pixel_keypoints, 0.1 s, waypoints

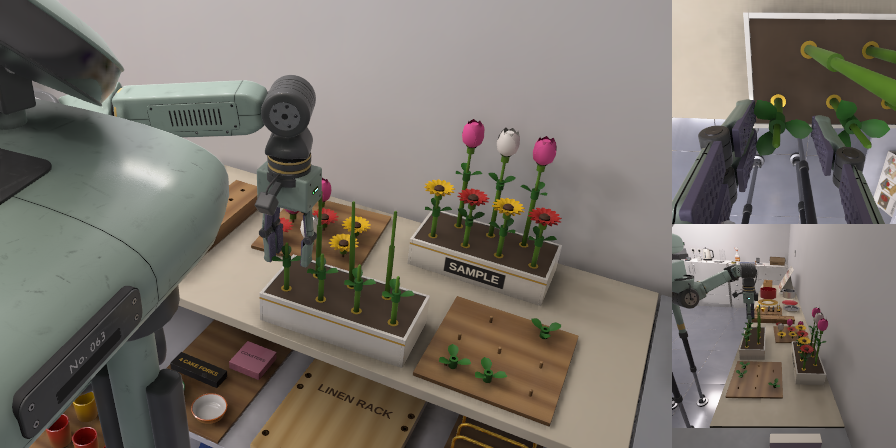R -72 41 1141, -3 83 55, 91 25 -32, 44. Base. Camera 799, 4 -83 -55

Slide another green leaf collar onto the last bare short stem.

R454440502434529502473548500 B500499500
